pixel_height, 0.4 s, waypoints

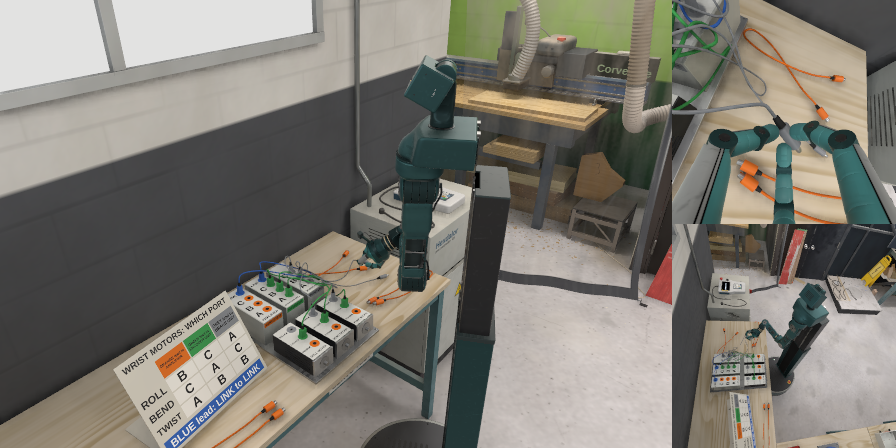R 86 1094 1686, -43 76 49, 78 5 62, 15, tips 0 -15 150, 14 8 151, -13 8 150. Base. Camera 1252, -1 48 88, 100 2 0

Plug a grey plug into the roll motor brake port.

R365262150499500497486t501504498i492489495m505503499 B500500500
